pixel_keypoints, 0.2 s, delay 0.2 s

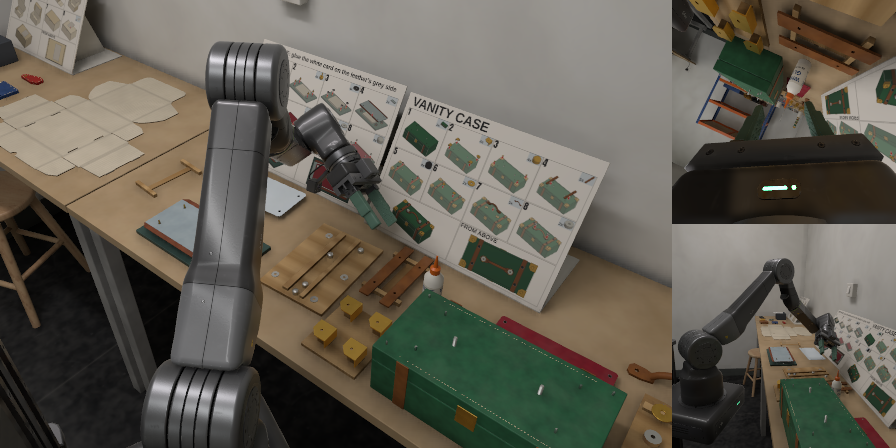R 86 -7 1094, 53 82 -23, 51 -8 86, 58. Base. Camera 834, 0 -77 -64

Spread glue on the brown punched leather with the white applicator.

R548413498554505516587491488
